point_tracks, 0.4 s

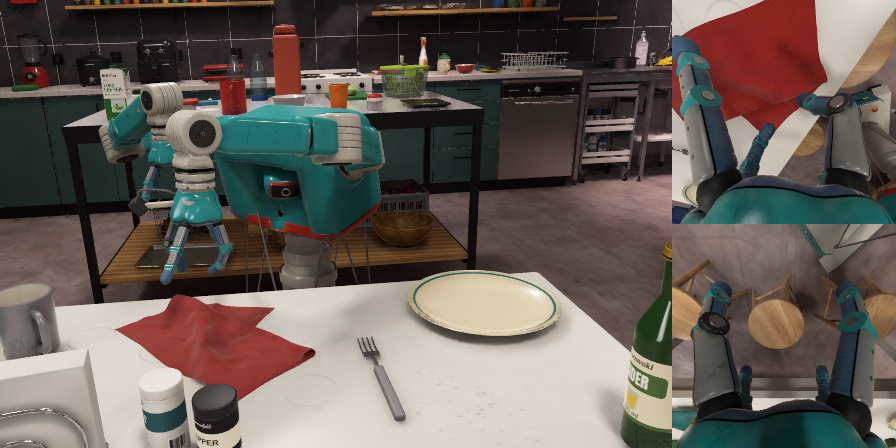R -366 -63 1285, 3 95 31, 78 17 -60, 126, tips 0 -73 123, 72 0 123, 0 72 123, -72 0 123. L -220 69 916, -2 98 21, -96 -7 27, 38, tips 0 28 122, 94 0 111, 0 -24 122, -93 0 111. Camera 426, -3 -95 -31
0: (165.9, 141.7, 1.248)
1: (153.1, 190.2, 1.329)
2: (192.8, 199.6, 1.241)
3: (0.000, -0.073, 0.123)
4: (0.072, 0.000, 0.123)
5: (0.000, 0.072, 0.123)
6: (-0.072, 0.000, 0.123)
10: (194.9, 192.1, 0.891)
11: (181.5, 264.4, 0.924)
12: (214.0, 267.8, 0.909)
13: (0.000, 0.028, 0.122)
14: (0.094, 0.000, 0.111)
15: (0.000, -0.024, 0.122)
16: (-0.093, 0.000, 0.111)

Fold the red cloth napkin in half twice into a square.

0: (166.0, 141.6, 1.248)
1: (153.1, 190.2, 1.329)
2: (192.9, 199.5, 1.241)
10: (189.0, 185.0, 0.901)
11: (172.5, 257.8, 0.930)
12: (213.9, 257.8, 0.930)
13: (0.000, 0.030, 0.123)
14: (0.096, 0.000, 0.109)
15: (0.000, -0.030, 0.123)
16: (-0.096, 0.000, 0.108)
